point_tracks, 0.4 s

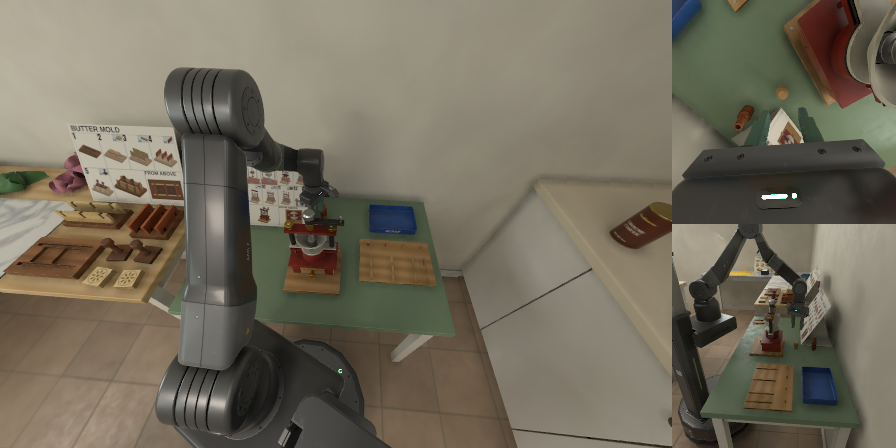R -74 -45 852, 0 64 77, -56 64 -53, 41. Base. Head -61 50. Camera 776, 0 -64 -77
0: (313.3, 187.1, 0.760)
1: (320.3, 206.4, 0.868)
2: (310.7, 216.1, 0.836)
base: (0.000, 0.000, 0.000)
head: (-1.066, 0.880)

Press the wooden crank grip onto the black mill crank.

0: (315.6, 198.7, 0.805)
1: (322.0, 215.5, 0.914)
2: (312.9, 225.1, 0.882)
